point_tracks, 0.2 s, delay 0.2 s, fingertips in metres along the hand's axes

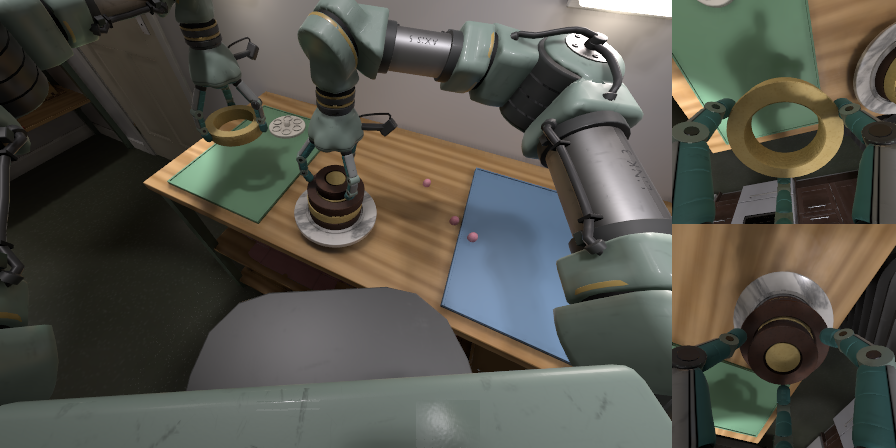R 0 -98 507, 0 58 81, -53 69 -49, 92, tips 0 -55 146, 47 26 147, -47 26 147. L -229 -230 551, 0 58 81, 98 17 -12, 118, tips 0 68 148, 58 -33 148, -57 -33 148. Base. Camera 510, 0 -58 -81
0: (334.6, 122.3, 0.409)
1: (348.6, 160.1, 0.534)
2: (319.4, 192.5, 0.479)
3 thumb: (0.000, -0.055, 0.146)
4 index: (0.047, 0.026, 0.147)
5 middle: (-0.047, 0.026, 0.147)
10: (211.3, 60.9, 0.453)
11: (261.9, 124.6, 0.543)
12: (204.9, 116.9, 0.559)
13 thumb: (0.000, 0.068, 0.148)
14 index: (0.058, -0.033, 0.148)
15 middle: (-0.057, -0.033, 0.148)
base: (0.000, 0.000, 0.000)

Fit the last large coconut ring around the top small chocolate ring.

0: (377.9, 95.2, 0.367)
1: (381.2, 141.7, 0.495)
2: (355.3, 178.6, 0.434)
3 thumb: (0.000, -0.058, 0.146)
4 index: (0.051, 0.029, 0.147)
5 middle: (-0.050, 0.029, 0.147)
10: (218.4, 62.4, 0.446)
11: (265.3, 126.3, 0.536)
12: (213.8, 119.4, 0.551)
13 thumb: (0.000, 0.053, 0.149)
14 index: (0.037, -0.021, 0.149)
15 middle: (-0.037, -0.022, 0.149)
